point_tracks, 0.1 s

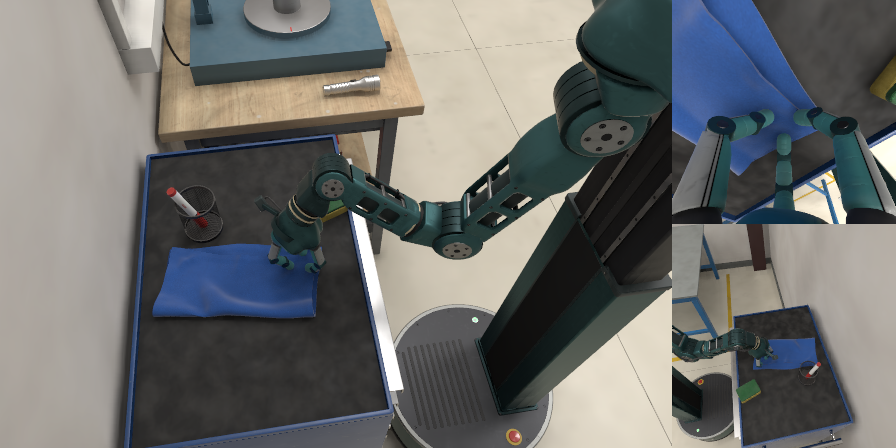R -73 74 1047, 0 57 82, 93 -31 22, 28, tips 0 -23 153, 19 11 152, -19 11 152. Camera 927, 0 -57 -82
0: (295.7, 225.9, 0.949)
1: (288.3, 263.0, 1.042)
2: (310.4, 255.4, 1.053)
3: (0.000, -0.023, 0.153)
4: (0.019, 0.011, 0.152)
5: (-0.019, 0.011, 0.152)

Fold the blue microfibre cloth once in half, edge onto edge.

0: (295.8, 227.2, 0.950)
1: (288.4, 264.2, 1.043)
2: (310.5, 256.6, 1.053)
3: (0.000, -0.023, 0.152)
